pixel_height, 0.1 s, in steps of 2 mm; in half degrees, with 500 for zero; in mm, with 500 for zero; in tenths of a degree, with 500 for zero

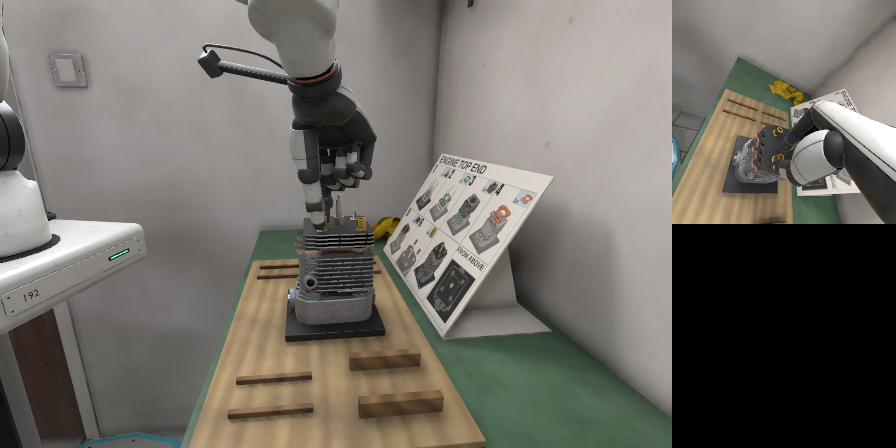R -23 135 532, 1 100 0, 26 0 97, 1, tips 21 51 177, 22 83 178, 9 64 89, -14 61 79, -31 59 72. Base. Camera 1144, 0 28 96, 100 1 0

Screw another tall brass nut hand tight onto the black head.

R321212504500471500501t500499500i500501500m500500501r499500500l501500500
